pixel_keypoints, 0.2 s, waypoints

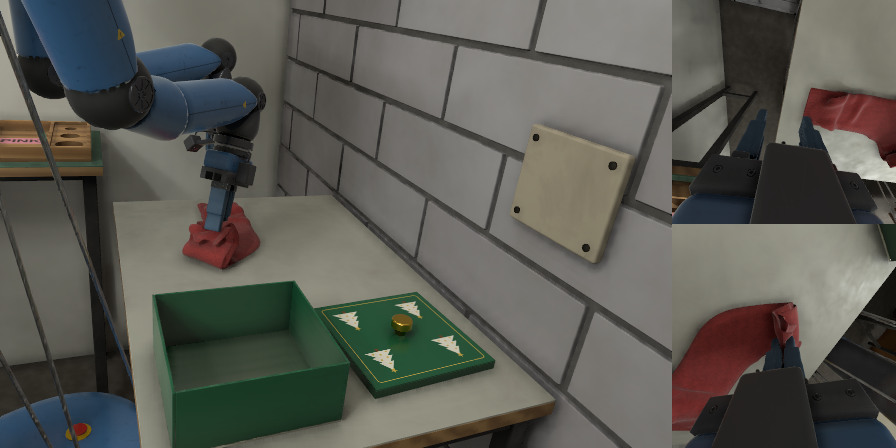R -209 0 932, -22 98 2, -24 -3 -97, 7. L -266 -135 1172, -11 92 38, 38 39 -84, 48. Base. Camera 437, 12 -92 -38

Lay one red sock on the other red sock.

R399404525389503520381501515 L380325500
